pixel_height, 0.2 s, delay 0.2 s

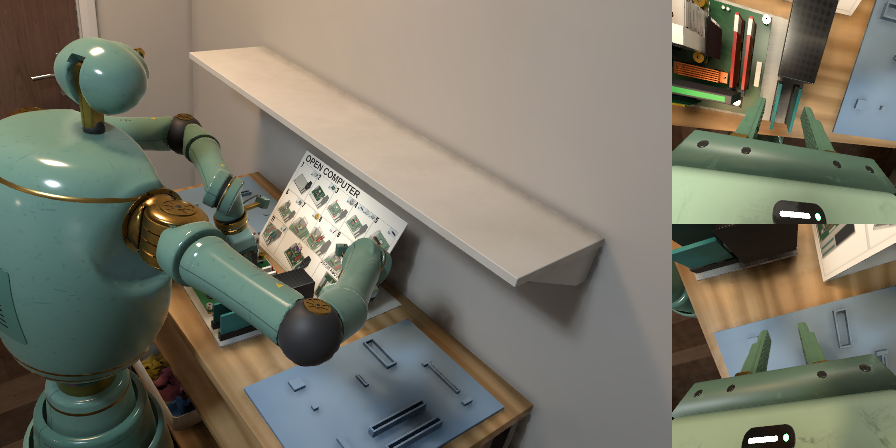R 88 822 941, -19 94 29, 84 0 55, 39. L -116 794 1052, 21 97 12, 53 -1 -85, 50. Base. Camera 964, 6 53 85, 99 -11 0

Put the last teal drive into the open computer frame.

R333317142 L244240204501499501517 B500500500
